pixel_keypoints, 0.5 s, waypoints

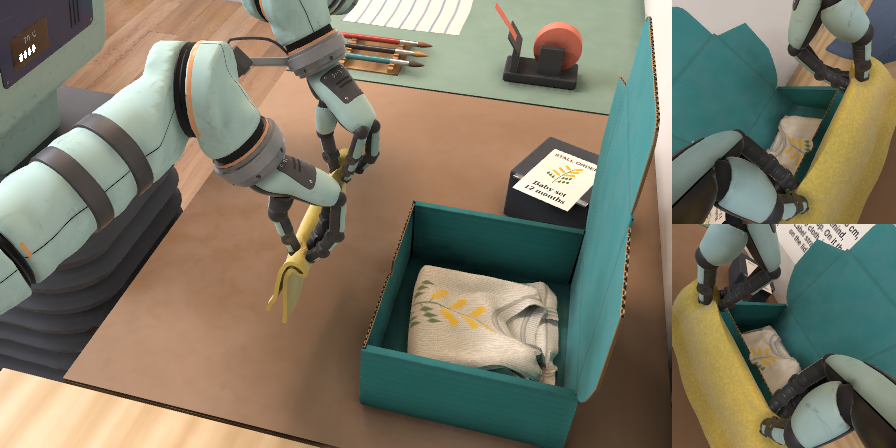R -29 22 731, -6 78 63, 100 1 9, 3, tips 14 29 104, 19 45 105, 5 44 106. L 9 -60 831, -5 75 66, -80 -42 43, 2, tips 14 -28 105, 16 -44 106, 2 -40 105. Base. Camera 642, 0 -78 -63

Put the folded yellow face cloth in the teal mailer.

R601376453582538460601537458t500517494i498489495m499491495 L627265468610414465623421466t501480493i500515494m502506496 B500500500
